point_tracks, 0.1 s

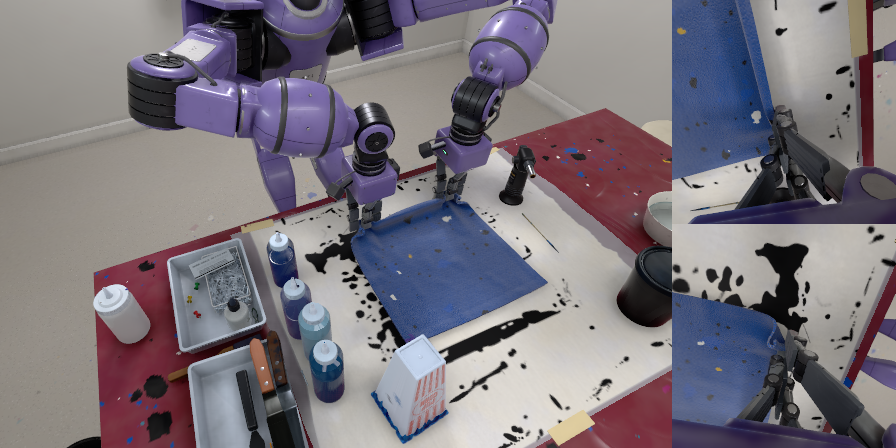R 64 -5 919, 1 65 76, -39 -70 60, 0. L 259 -70 973, 0 65 76, -39 -70 60, 0. Camera 708, -3 -69 -72
0: (367.0, 180.9, 0.828)
1: (366.5, 223.9, 0.913)
2: (362.5, 217.5, 0.925)
10: (459.2, 152.0, 0.882)
11: (445.4, 189.8, 0.979)
12: (450.2, 195.5, 0.967)

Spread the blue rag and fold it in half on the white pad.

0: (366.7, 166.4, 0.803)
1: (366.2, 212.3, 0.888)
2: (362.0, 205.8, 0.900)
10: (462.7, 138.0, 0.855)
11: (448.1, 178.1, 0.953)
12: (453.1, 183.8, 0.941)
